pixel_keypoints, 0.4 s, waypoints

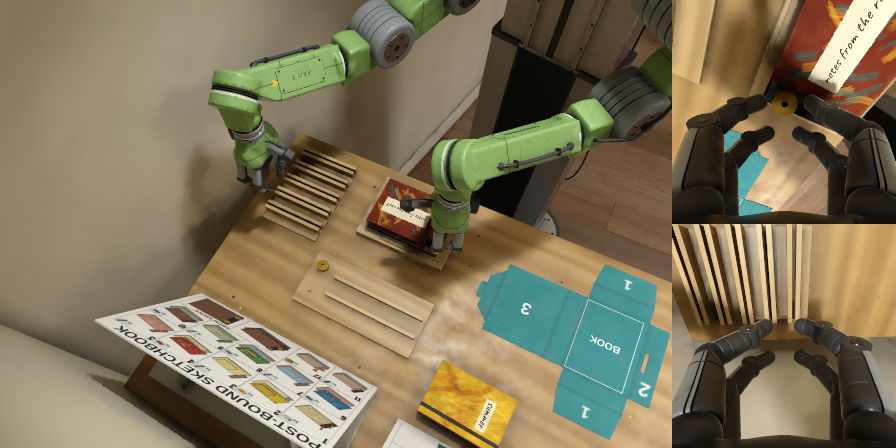R -143 -102 1071, 9 45 89, -49 80 -36, 20, tips 19 -18 146, 18 18 147, -18 18 146, -18 -18 146. L 217 21 1028, 9 45 89, 7 -89 44, 35, tips 19 26 146, 18 -25 146, -18 -17 146, -18 17 146. Base. Camera 1014, -9 -45 -89

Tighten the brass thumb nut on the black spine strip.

R417375500t500500500i500500500m500501500r500500500 L613469501604496500609528502t500499500m500493500r500507500 B500500500
